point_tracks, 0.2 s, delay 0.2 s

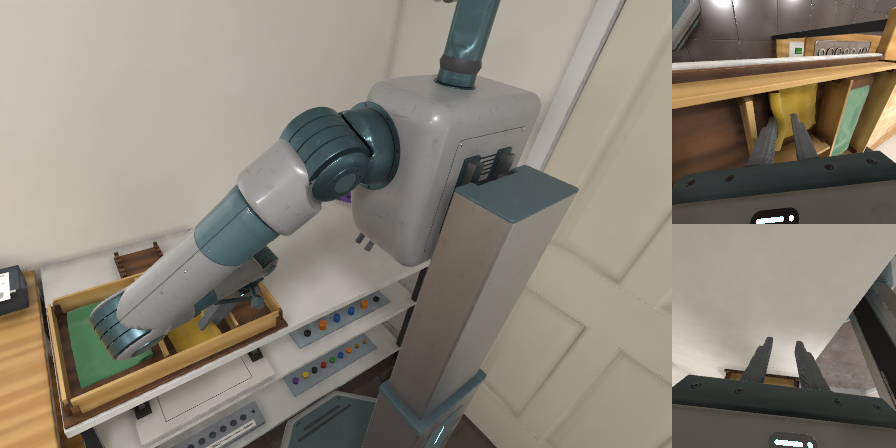R 99 71 1314, -56 82 14, 59 51 -63, 40. L -348 271 1002, -62 71 35, -56 -8 -83, 25. Base. Camera 855, 12 -82 -56
0: (381.9, 215.1, 1.297)
1: (357.4, 238.3, 1.333)
2: (368.1, 247.4, 1.295)
10: (230.3, 294.3, 0.961)
11: (200.3, 323.6, 0.983)
12: (214.2, 321.3, 1.021)
base: (0.000, 0.000, 0.000)

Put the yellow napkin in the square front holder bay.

0: (381.9, 215.2, 1.297)
1: (357.4, 238.3, 1.333)
2: (368.1, 247.4, 1.295)
10: (227.6, 292.9, 0.951)
11: (202.0, 322.6, 0.987)
12: (216.7, 319.1, 1.022)
